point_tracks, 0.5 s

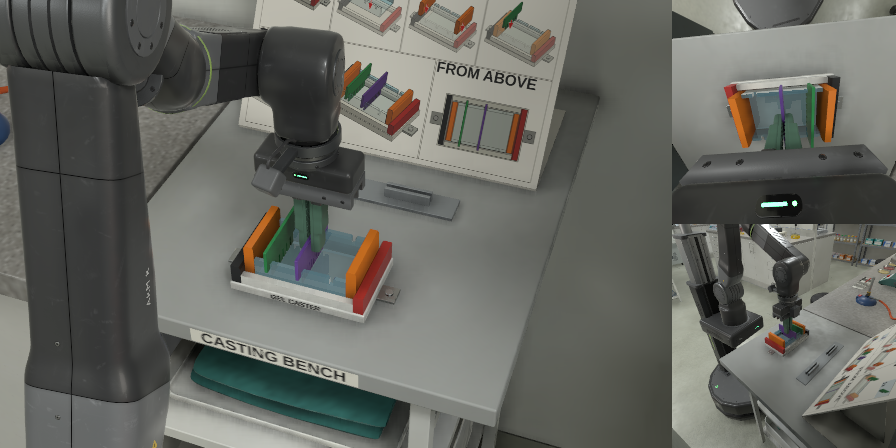R -27 16 1141, 1 76 65, -94 -22 28, 3. Camera 815, -1 -76 -65
0: (307.9, 151.6, 1.062)
1: (320.8, 239.1, 1.137)
2: (301.9, 234.5, 1.144)

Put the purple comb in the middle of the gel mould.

0: (307.6, 152.8, 1.063)
1: (327.1, 241.8, 1.136)
2: (295.0, 234.1, 1.146)
